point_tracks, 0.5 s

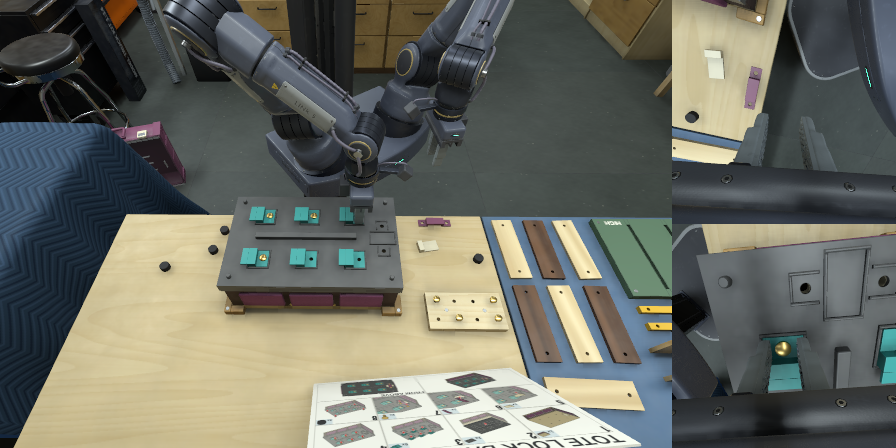R 54 -25 788, 1 59 81, -2 81 -59, 24. L 241 -167 823, 1 59 81, -15 -80 58, 30. Base. Camera 770, -1 -59 -81
0: (360.5, 176.4, 0.691)
1: (357.7, 204.8, 0.801)
2: (358.2, 219.9, 0.775)
10: (446.3, 112.6, 0.726)
11: (430.4, 147.8, 0.837)
12: (437.0, 161.7, 0.808)
base: (0.000, 0.000, 0.000)

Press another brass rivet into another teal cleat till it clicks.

0: (385.3, 182.5, 0.645)
1: (378.6, 210.3, 0.758)
2: (380.1, 229.5, 0.727)
10: (446.3, 112.7, 0.726)
11: (430.4, 147.8, 0.838)
12: (437.1, 161.8, 0.808)
